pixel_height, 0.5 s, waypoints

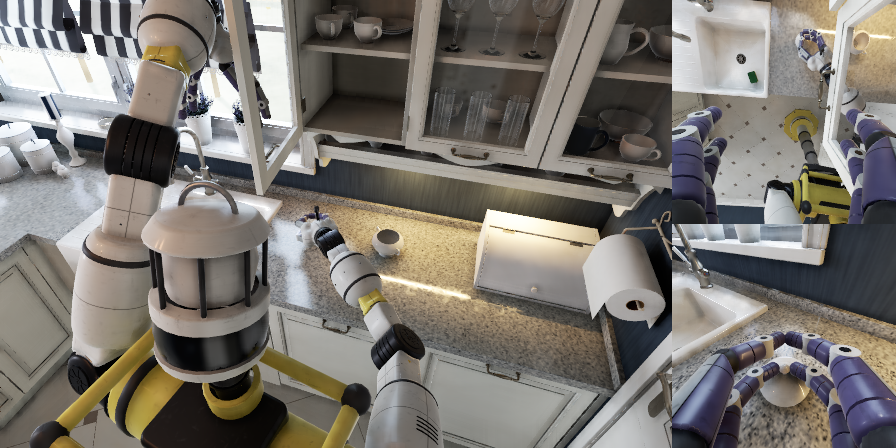R -131 1132 1351, -30 42 85, 94 0 33, 0, tips 29 -9 234, 29 13 235, -29 22 235, -29 -20 235. L -329 484 1079, 0 100 0, 97 0 -26, 202, tips 29 117 235, 29 -117 234, -29 -117 234, -29 117 234. Camera 1206, -1 64 77, 100 1 0

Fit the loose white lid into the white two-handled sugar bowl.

R309216112500500500500t500502499i500496498m500496499r500504499 L223111722
